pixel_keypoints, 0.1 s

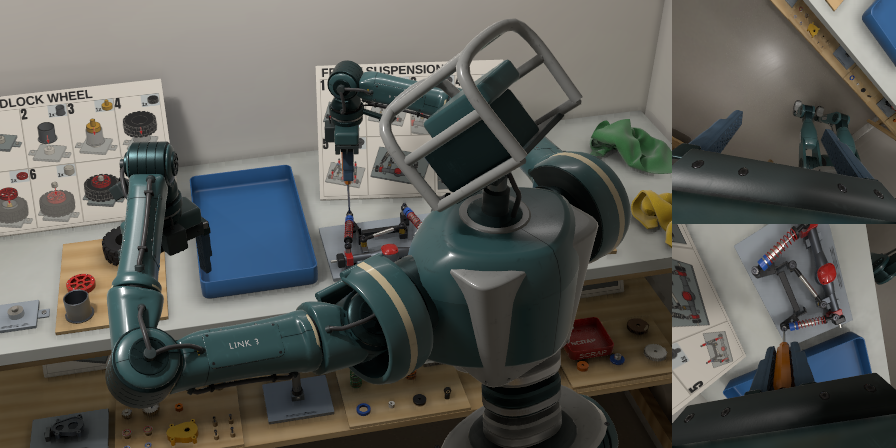R 26 -109 1969, 3 82 58, -3 58 -82, 20. L -252 85 1458, 4 81 58, 79 -38 49, 110. Base. Camera 1213, -3 -81 -58

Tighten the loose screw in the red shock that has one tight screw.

R509345500516414498507427503 L325486500 B500500500
